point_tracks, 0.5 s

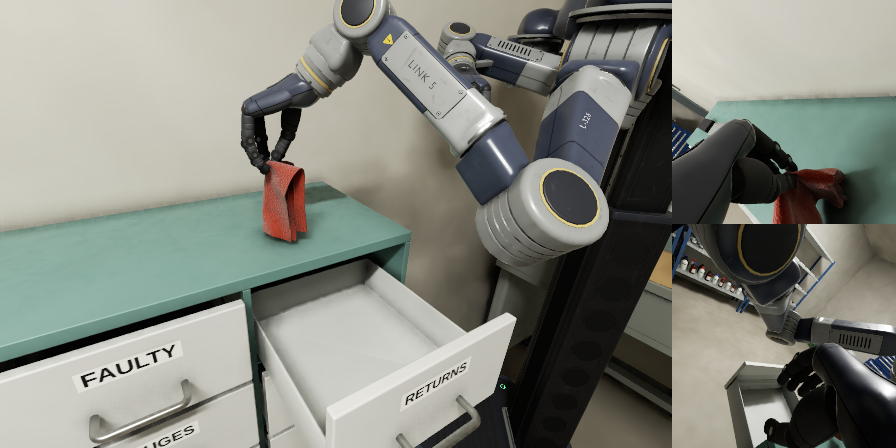R 231 -145 594, -6 99 8, -9 8 -99, 41, tips 15 19 124, 21 75 125, 4 75 125, -13 75 122, -28 77 109. L -102 -95 530, -15 89 44, 98 20 -7, 0, tips 16 -42 125, 23 -55 127, 2 -50 126, -13 -47 121, -28 -49 109. Camera 1285, 3 -91 -42
0: (474.6, 68.0, 0.584)
1: (463.3, 142.2, 0.625)
2: (473.6, 136.4, 0.564)
3: (0.015, 0.019, 0.124)
4: (0.021, 0.075, 0.125)
5: (0.004, 0.075, 0.125)
6: (-0.013, 0.075, 0.122)
7: (-0.028, 0.077, 0.109)
10: (274.9, 78.6, 0.478)
11: (275.4, 162.9, 0.529)
12: (263.0, 160.4, 0.531)
13: (0.016, -0.042, 0.125)
14: (0.023, -0.055, 0.127)
15: (0.002, -0.050, 0.126)
16: (-0.013, -0.047, 0.121)
17: (-0.028, -0.049, 0.109)

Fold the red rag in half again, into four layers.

0: (474.5, 68.1, 0.584)
1: (463.1, 142.3, 0.625)
2: (473.4, 136.4, 0.564)
4: (0.021, 0.074, 0.125)
5: (0.004, 0.074, 0.125)
10: (281.4, 88.8, 0.488)
11: (281.9, 170.5, 0.540)
12: (270.1, 167.9, 0.543)
13: (0.020, -0.079, 0.105)
14: (0.019, -0.032, 0.116)
15: (0.004, -0.040, 0.120)
16: (-0.013, -0.047, 0.122)
